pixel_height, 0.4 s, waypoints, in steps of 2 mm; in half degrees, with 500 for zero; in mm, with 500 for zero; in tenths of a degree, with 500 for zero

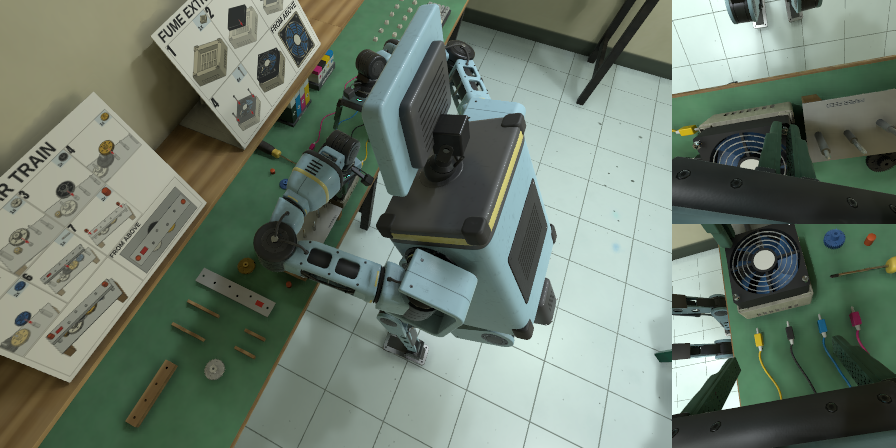R 55 988 877, -23 86 -45, -90 -1 44, 110. L 15 1014 664, 0 100 1, -75 0 -66, 8. Base. Camera 1892, 0 88 48, 100 0 0

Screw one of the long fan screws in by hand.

R352130452500500500500 L340191440499587500498 B500500500
